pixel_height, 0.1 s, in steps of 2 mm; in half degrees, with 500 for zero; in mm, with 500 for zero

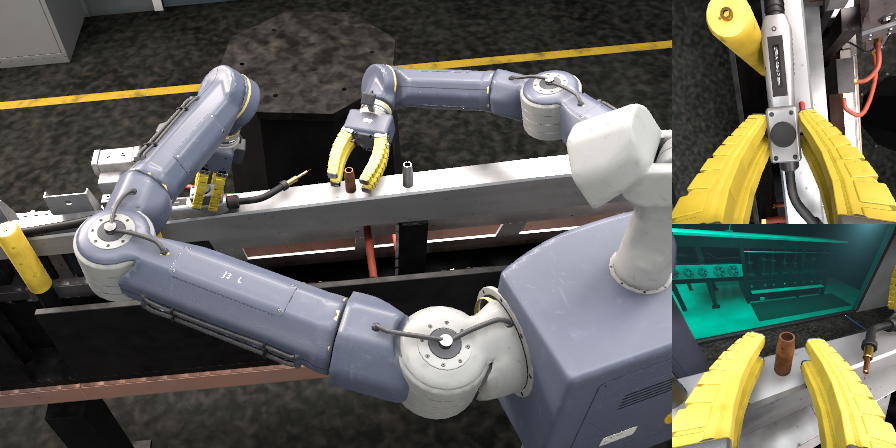R -27 914 932, -33 24 -91, -94 4 35, 44. L -300 905 902, -35 94 -3, -6 1 100, 31. Camera 2008, -4 74 67, 100 6 0

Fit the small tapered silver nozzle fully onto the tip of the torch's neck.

R349179547500500500499 L204196551500500500472
